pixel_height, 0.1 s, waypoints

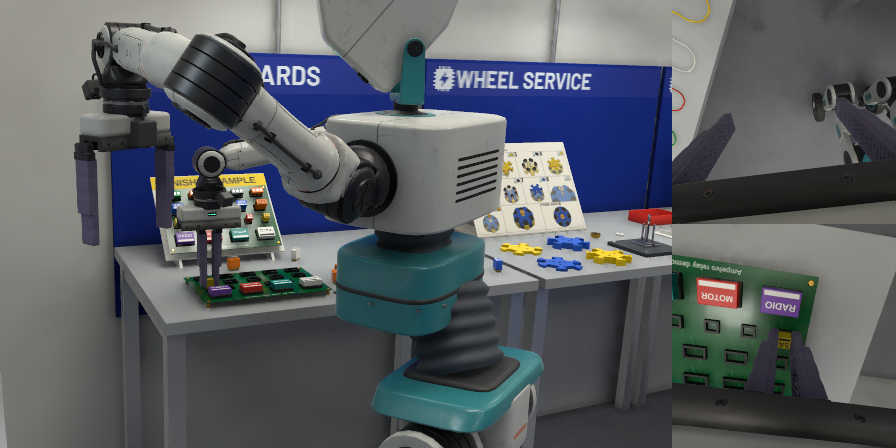R -258 492 1588, 0 100 0, -91 0 -42, 15. L -293 260 1085, 0 100 0, 54 0 84, 128. Base. Camera 529, 1 22 98, 100 -3 0

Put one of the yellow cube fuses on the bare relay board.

R209278041500500500513 L128227270 B500500500
